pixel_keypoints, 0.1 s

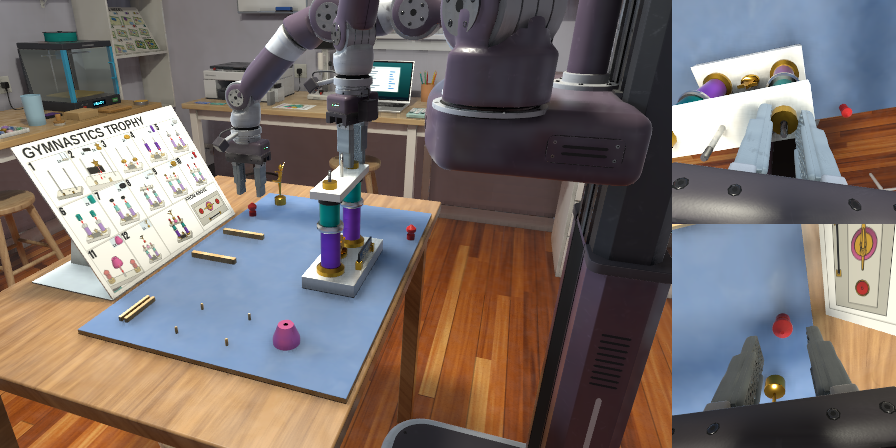R -206 -83 1174, 0 92 40, -94 -13 31, 42. L 31 -125 928, 0 92 40, 66 -31 69, 25. Base. Camera 471, 0 -92 -40

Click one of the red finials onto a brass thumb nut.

R411375500426450500403446500 L516306499518400490512403509 B500500500
